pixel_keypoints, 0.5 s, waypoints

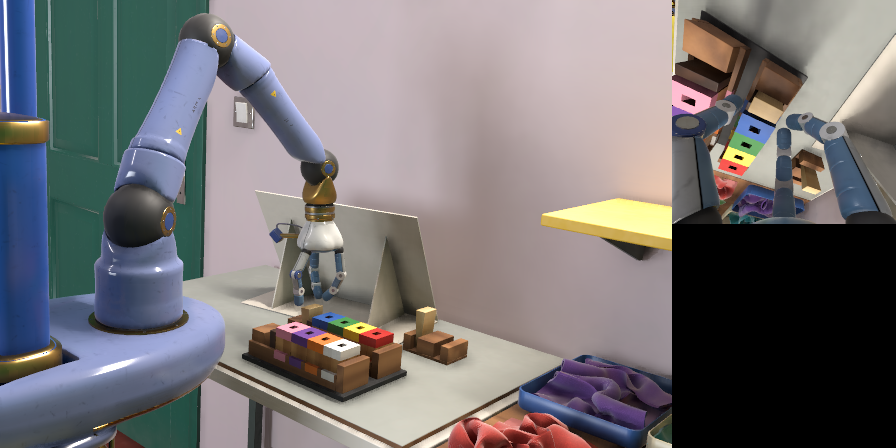R -31 138 1554, 0 99 15, 67 -12 73, 39, tips 0 -59 147, 10 6 146, -10 6 147. Base. Camera 574, 6 -98 -20

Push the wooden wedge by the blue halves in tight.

R483520499472614497494605500t500500500i500500501m500500500 B500500500
